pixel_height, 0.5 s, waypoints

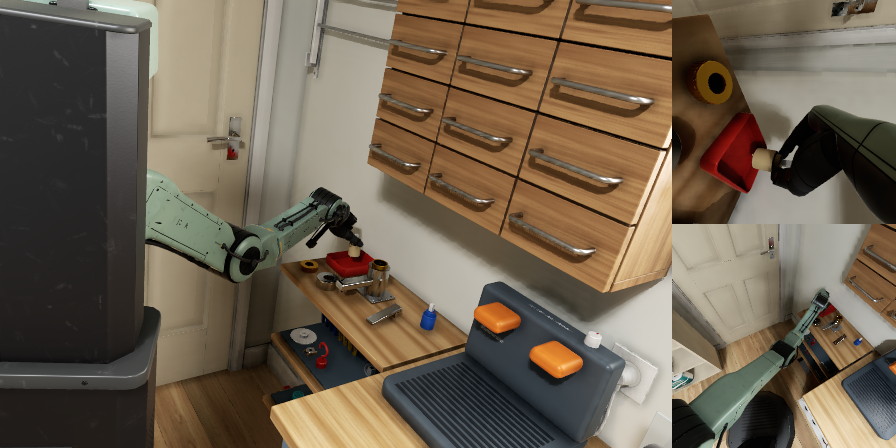R 153 608 1379, 73 62 30, -39 0 92, 9, tips 20 35 148, 21 73 150, 8 54 76, -14 52 67. Base. Camera 701, 6 38 92, 99 -16 0

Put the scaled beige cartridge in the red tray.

R353244075505504502491t501506499i501494498m500500500r500499501 B500500500
